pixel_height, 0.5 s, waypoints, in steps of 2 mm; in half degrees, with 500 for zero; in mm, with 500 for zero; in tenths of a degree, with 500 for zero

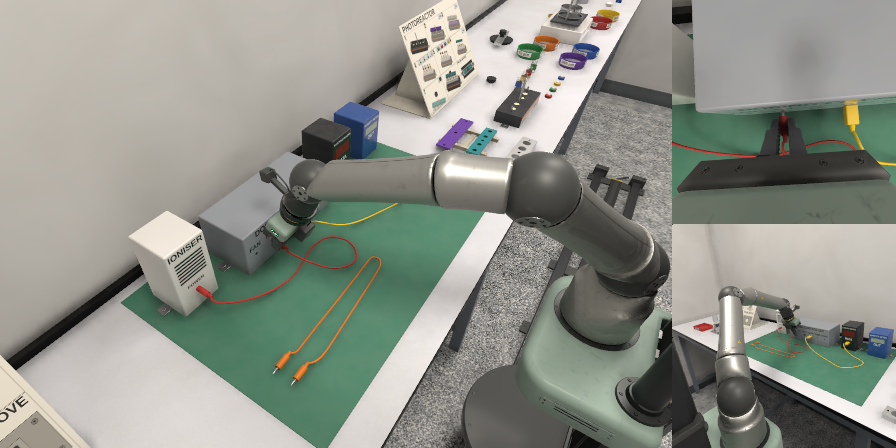R -120 667 669, -34 91 24, 57 0 82, 11. Base. Camera 1525, 0 68 74, 100 0 0

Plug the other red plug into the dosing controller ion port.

R274239429500500500489 B500500500
